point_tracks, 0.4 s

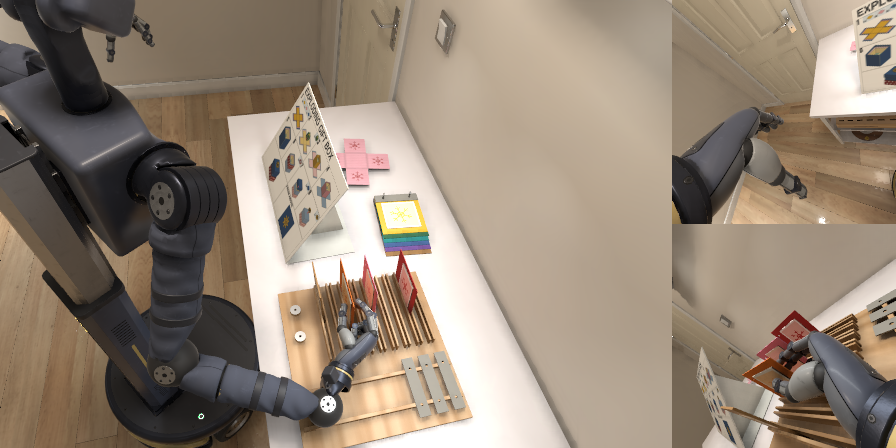R 36 189 1010, -22 -77 60, 97 -18 14, 16, tips 15 31 124, 24 62 126, 6 62 126, -10 40 66, -21 39 60. L -542 -460 1176, -6 63 78, -66 56 -50, 96, tips 15 12 123, 21 -106 124, 4 -106 125, -13 -107 122, -28 -104 102. Base. Camera 1002, 6 -63 -78
0: (364.9, 356.8, 0.938)
1: (343.1, 308.2, 1.007)
2: (358.6, 304.9, 1.012)
3: (0.015, 0.031, 0.124)
4: (0.024, 0.062, 0.126)
5: (0.006, 0.062, 0.126)
6: (-0.010, 0.040, 0.066)
7: (-0.021, 0.039, 0.060)
10: (115.0, 2.5, 1.083)
11: (109.4, 56.6, 1.147)
12: (148.8, 40.8, 1.205)
13: (0.015, 0.012, 0.123)
14: (0.021, -0.106, 0.124)
15: (0.004, -0.106, 0.125)
16: (-0.013, -0.107, 0.122)
17: (-0.028, -0.104, 0.102)
base: (0.000, 0.000, 0.000)

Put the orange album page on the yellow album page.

0: (364.9, 356.9, 0.937)
1: (345.8, 307.7, 1.008)
2: (356.1, 305.6, 1.011)
3: (0.015, 0.036, 0.124)
4: (0.024, 0.056, 0.126)
5: (0.006, 0.055, 0.126)
6: (-0.010, 0.040, 0.067)
7: (-0.021, 0.039, 0.059)
10: (114.9, 2.5, 1.082)
11: (109.3, 56.6, 1.147)
12: (148.7, 40.8, 1.205)
